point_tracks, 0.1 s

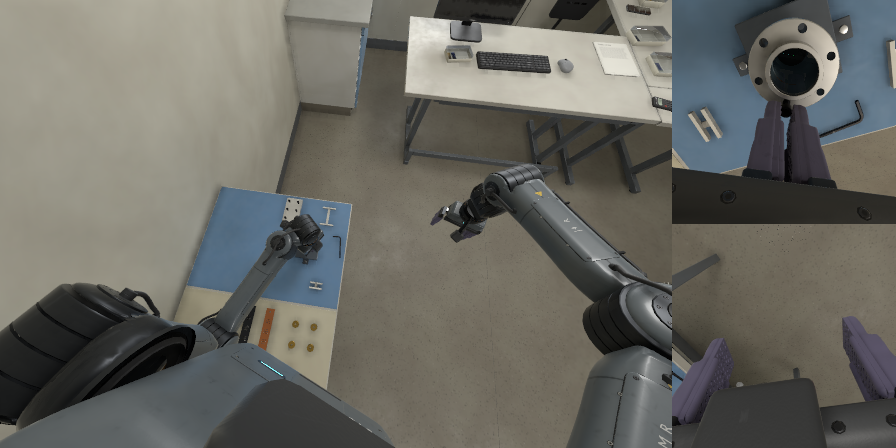R 373 12 738, 0 33 94, 88 45 -16, 94. L -89 84 834, -1 33 94, 63 -74 26, 8. Base. Camera 933, 0 -33 -94
0: (468.9, 213.2, 0.624)
1: (431.9, 219.0, 0.746)
2: (465.1, 234.6, 0.729)
10: (307.6, 236.9, 0.721)
11: (313.6, 242.8, 0.838)
12: (308.6, 248.6, 0.831)
base: (0.000, 0.000, 0.000)

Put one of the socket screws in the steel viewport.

0: (468.9, 213.2, 0.624)
1: (431.9, 219.0, 0.746)
2: (465.1, 234.5, 0.729)
10: (307.6, 237.1, 0.727)
11: (313.0, 243.6, 0.843)
12: (309.5, 247.8, 0.838)
